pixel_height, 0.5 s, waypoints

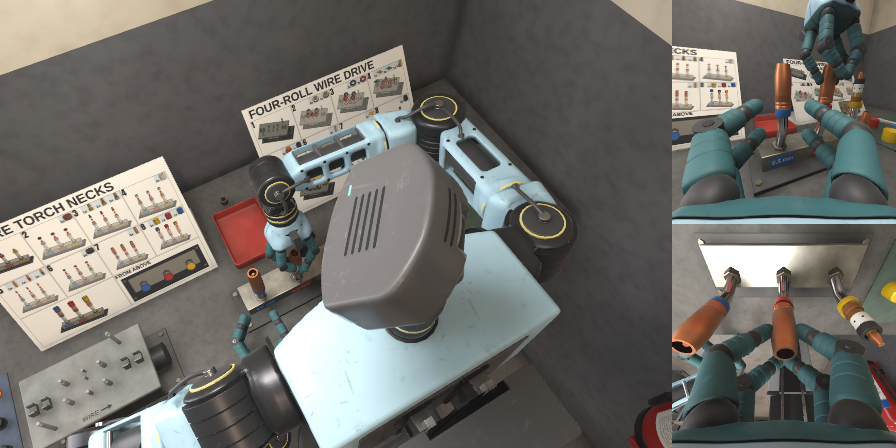R -96 902 436, 13 97 -22, 87 0 49, 19, tips 19 -17 129, 19 18 131, -19 5 130, -19 -5 130. L -173 959 335, -11 -22 97, 99 0 11, 42, tips 19 29 131, 19 -30 132, -19 -29 131, -19 29 131. Base. Camera 1079, -2 86 50, 100 2 0

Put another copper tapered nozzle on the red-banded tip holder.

R297263168500500500485t500522489i501463478m500468475r500532475 L259318120500500500499t500500500i500500500m500500500r500500500 B500500500
